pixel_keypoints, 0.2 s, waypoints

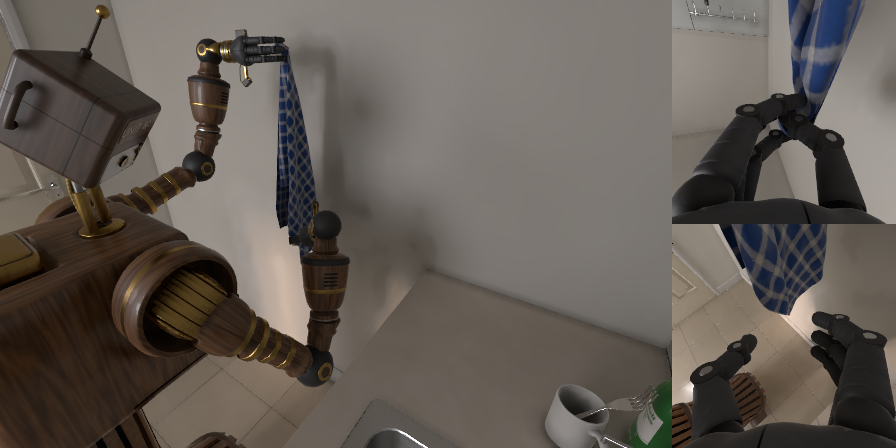R -85 55 1015, -26 22 94, 96 -8 28, 64, tips 0 -42 145, 23 39 146, 0 40 147, -23 40 147. L -158 -492 906, 95 11 -28, 30 -44 85, 0, tips 0 3 143, 23 13 140, 0 -11 149, -23 11 141. Camera 1569, -2 -89 -45

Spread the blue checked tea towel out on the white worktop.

R480514500458526499486523501t500500500i500500500m500500500r500500500 L406241500445239498442239498t500479486i500500500m500522491r500502499
